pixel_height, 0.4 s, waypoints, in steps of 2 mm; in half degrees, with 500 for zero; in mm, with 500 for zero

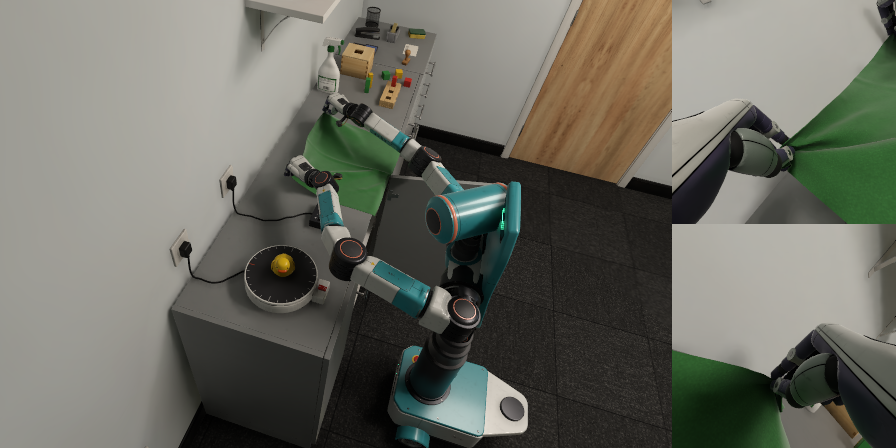R 57 1131 1699, -39 78 49, -49 -63 61, 0, tips 16 42 123, 23 52 120, 6 48 123, -8 29 64, -17 31 56. L -55 1135 1286, -37 81 46, 51 58 -63, 0, tips 19 -53 120, 23 -63 123, 5 -42 121, -12 -48 119, -28 -50 106. Camera 2086, 6 74 67, 100 -9 0

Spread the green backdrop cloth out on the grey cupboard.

R324109476t507544468i495480490m497478484r500500499l500500501 L292171474t503466473i497532487m500507495r500500500l500500500
